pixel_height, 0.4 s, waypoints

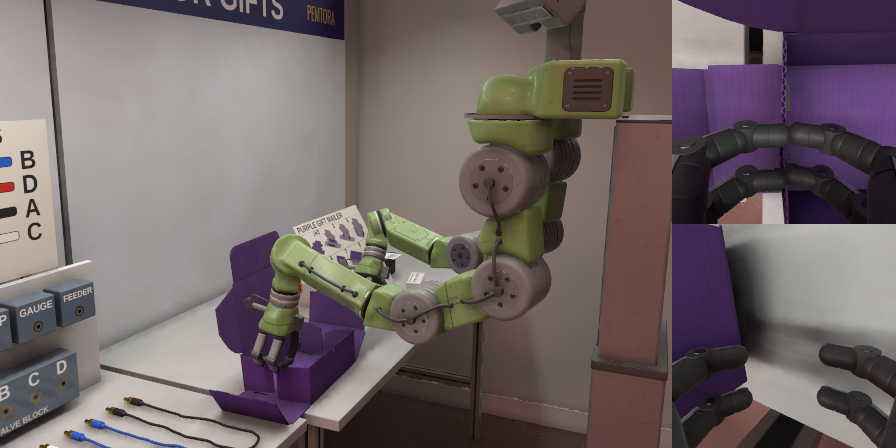R 62 562 1620, -24 85 -48, 38 53 76, 50, tips 19 -33 132, 18 33 132, -18 33 132, -18 -33 132. L -132 566 1292, -17 98 8, 44 1 90, 0, tips 18 9 130, 18 -3 127, -18 -5 126, -18 7 132. Base. Camera 635, 0 20 98, 100 0 0

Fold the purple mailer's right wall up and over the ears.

R347323057497494502499t500500500i500500499m500500500r500500500 L274373056500500499501t500498500i500499503m500501503r500494497 B500500500
